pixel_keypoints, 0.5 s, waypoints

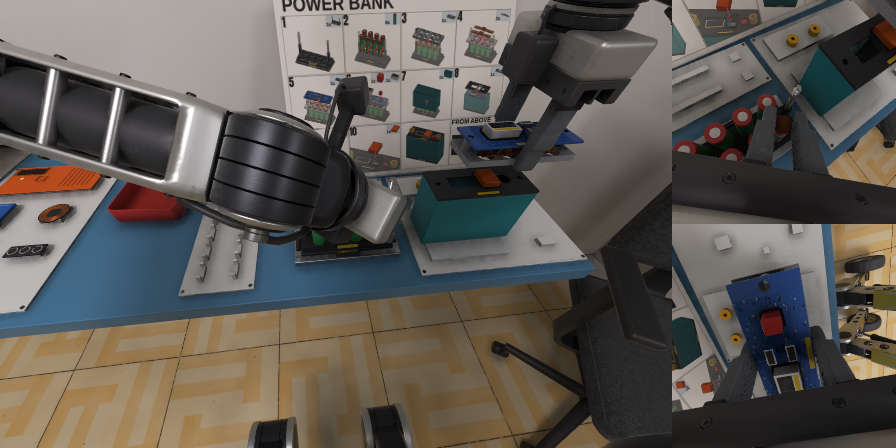R 213 -95 322, 0 67 74, 12 74 -66, 50. L 55 -24 350, 45 4 89, 79 46 -42, 17. Base. Camera 328, 0 -67 -74

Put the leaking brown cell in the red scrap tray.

R741200499661363490689403510 L500405388550446432537436414 B500500500
